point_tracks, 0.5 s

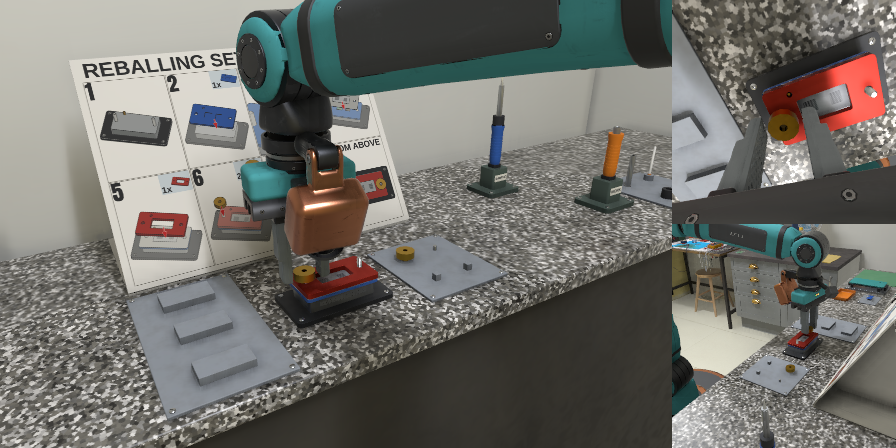R -35 48 574, 3 92 39, 93 -17 32, 31. Camera 1228, -3 -92 -40
0: (296.7, 162.0, 0.526)
1: (281.0, 270.7, 0.566)
2: (324.9, 261.8, 0.582)

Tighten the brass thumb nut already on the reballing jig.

0: (296.2, 161.5, 0.526)
1: (294.7, 264.5, 0.577)
2: (311.4, 266.8, 0.570)
